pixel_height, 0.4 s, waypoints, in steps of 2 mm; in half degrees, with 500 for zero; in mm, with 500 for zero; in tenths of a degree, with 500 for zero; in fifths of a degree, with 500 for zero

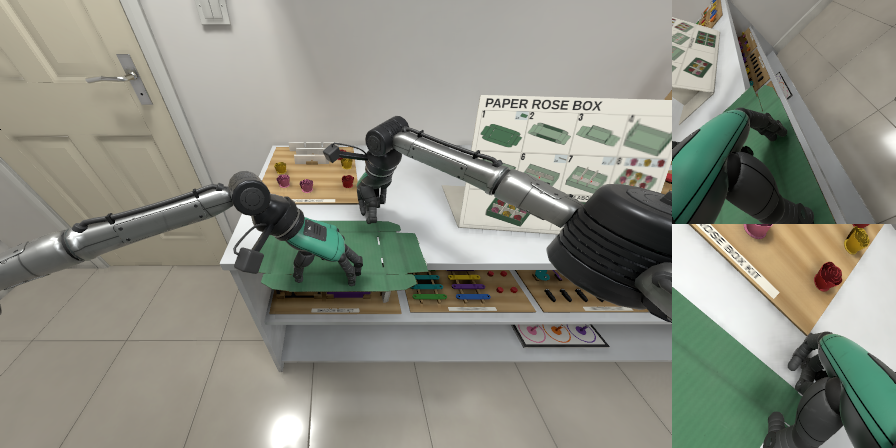R 75 394 452, 4 93 -37, -10 37 92, 33, tips 15 14 109, 15 81 111, 6 43 74, -10 40 66, -22 39 59. L -21 392 279, -1 100 5, -100 -1 0, 89, tips 16 4 124, 23 -98 126, 6 -101 125, -10 -40 66, -22 -39 59. Base. Head 0 27. Camera 1192, 0 67 74, 100 0 0

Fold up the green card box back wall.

R366222397500500500501t500500501i500500500m500500499r500500500l500500500 L325280394500500500495t500499500i500501500m500505500r500500500l500500501 B500500500 E500499
